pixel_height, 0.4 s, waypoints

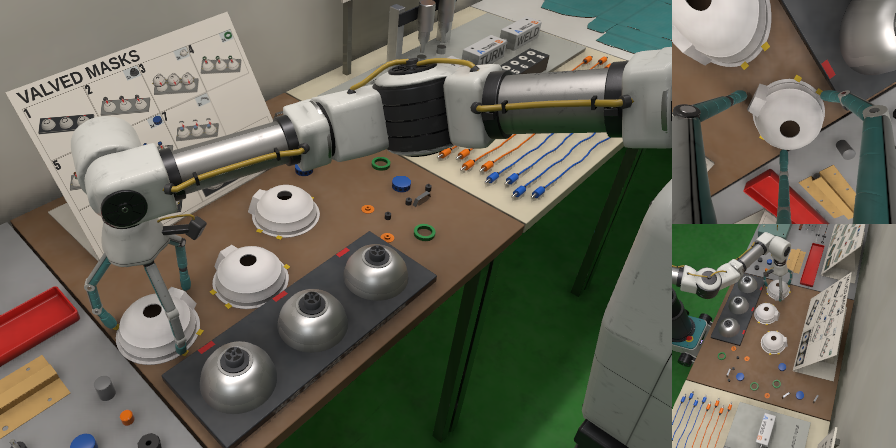R -262 698 571, 0 100 0, -38 0 -92, 125, tips 0 -69 199, 59 34 200, -60 34 199. Base. Camera 719, 0 67 74, 100 0 0

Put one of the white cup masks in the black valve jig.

R159317018500500500496t500503500i498499500m503499500 B500500500
